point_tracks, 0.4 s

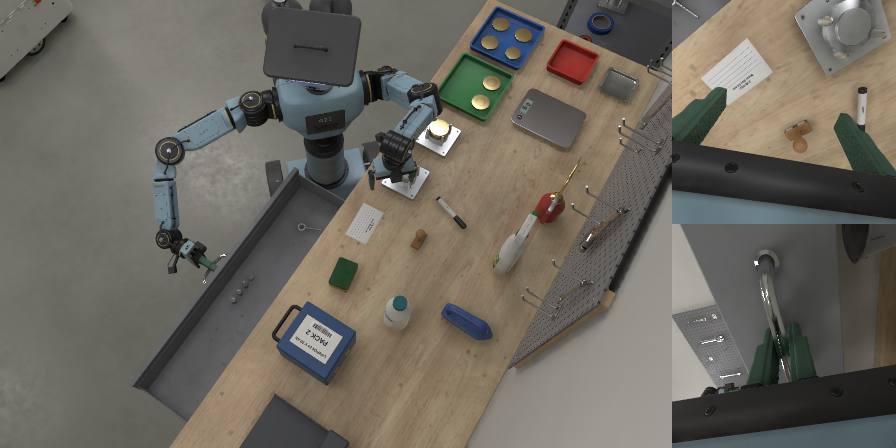R -406 153 1974, 83 50 -25, 4 40 92, 11. L 168 -127 1764, 3 40 92, 98 -20 6, 110. Camera 2656, -3 -40 -92
0: (187.7, 250.3, 2.004)
1: (213.9, 266.8, 1.960)
2: (215.9, 269.8, 1.989)
10: (392.9, 161.2, 1.654)
11: (411.4, 176.7, 1.768)
12: (369.5, 185.1, 1.761)

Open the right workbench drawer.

0: (183.6, 247.1, 2.013)
1: (209.8, 263.5, 1.970)
2: (211.7, 266.2, 1.995)
10: (392.8, 161.0, 1.654)
11: (411.3, 176.5, 1.768)
12: (369.4, 184.9, 1.761)
